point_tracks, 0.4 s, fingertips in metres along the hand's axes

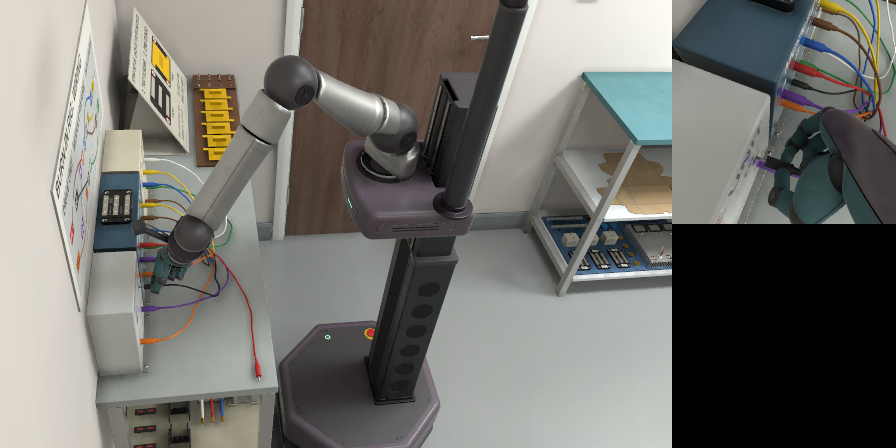R -402 144 1499, -42 86 29, -19 -40 90, 1, tips 18 35 106, 19 56 108, 7 45 63, -11 43 56, -22 42 51. Base. Camera 1295, 11 -72 -68
0: (171.6, 242.1, 1.464)
1: (152.1, 290.9, 1.489)
2: (152.6, 286.3, 1.508)
3 thumb: (0.018, 0.035, 0.106)
4 index: (0.019, 0.056, 0.108)
5 middle: (0.007, 0.045, 0.063)
6 ring: (-0.011, 0.043, 0.056)
7 little: (-0.022, 0.042, 0.051)
base: (0.000, 0.000, 0.000)

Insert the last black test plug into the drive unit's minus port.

0: (169.0, 242.4, 1.462)
1: (149.5, 291.2, 1.488)
2: (150.0, 286.7, 1.506)
3 thumb: (0.020, 0.048, 0.100)
4 index: (0.021, 0.044, 0.101)
5 middle: (0.007, 0.044, 0.063)
6 ring: (-0.010, 0.043, 0.056)
7 little: (-0.021, 0.041, 0.051)
